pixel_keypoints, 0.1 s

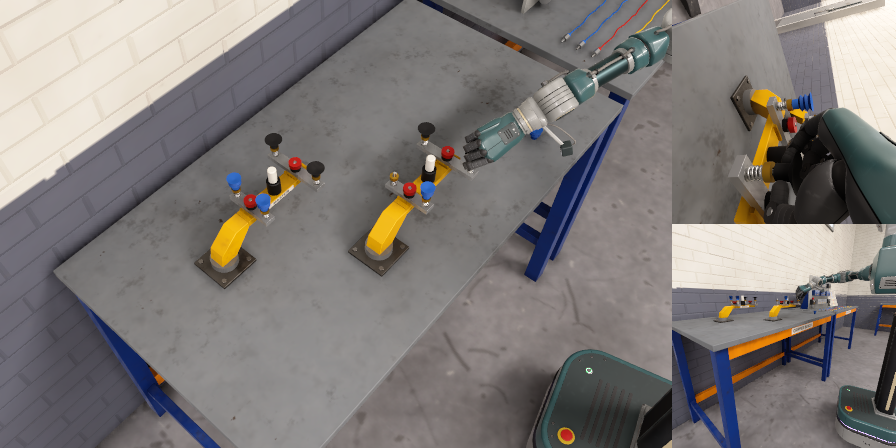R 293 -141 1505, -56 25 79, -61 53 -59, 8, tips 18 29 106, 18 61 109, 6 44 66, -10 42 58, -22 41 53. Base. Camera 2155, -2 -58 -82

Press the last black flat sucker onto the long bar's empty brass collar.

R671377504633399504626410501t499495500i499507499m500500501r500500501l501500501 B500500500
